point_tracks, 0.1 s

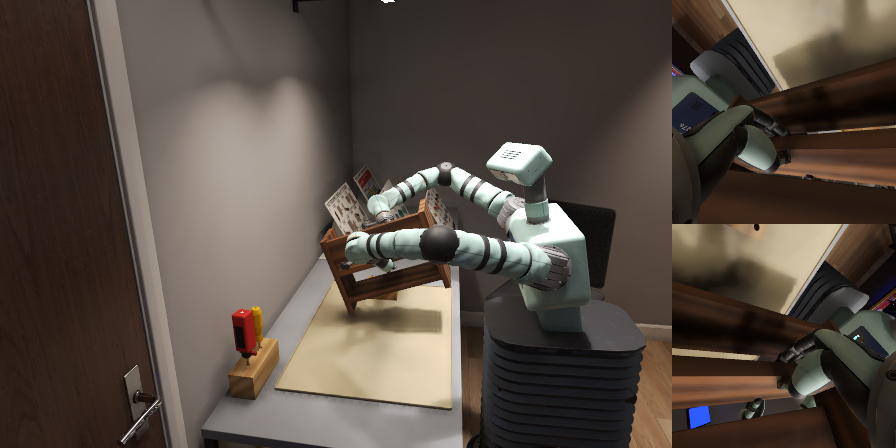R 171 84 1631, -34 49 -80, 82 58 0, 8, tips 1 31 101, 19 47 105, 5 55 107. L 149 115 1534, 7 -10 99, -82 -58 -1, 8, tips 2 -32 102, 19 -49 105, 6 -57 107. Base. Camera 821, -4 -95 -31
0: (394.4, 230.0, 1.727)
1: (382.4, 245.4, 1.631)
2: (389.1, 250.2, 1.631)
3: (0.001, 0.031, 0.101)
4: (0.019, 0.047, 0.105)
5: (0.005, 0.055, 0.107)
10: (383.1, 266.7, 1.415)
11: (378.3, 256.8, 1.534)
12: (385.4, 261.9, 1.534)
13: (0.002, -0.032, 0.102)
14: (0.019, -0.049, 0.105)
15: (0.006, -0.057, 0.107)
base: (0.000, 0.000, 0.000)

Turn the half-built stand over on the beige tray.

0: (394.1, 230.3, 1.727)
1: (384.0, 247.7, 1.631)
2: (389.3, 250.3, 1.630)
3: (0.025, 0.074, 0.066)
4: (0.015, 0.015, 0.082)
5: (0.005, 0.027, 0.089)
10: (382.7, 266.9, 1.415)
11: (379.7, 259.0, 1.535)
12: (385.5, 261.9, 1.534)
13: (0.024, -0.075, 0.067)
14: (0.016, -0.016, 0.082)
15: (0.005, -0.027, 0.089)
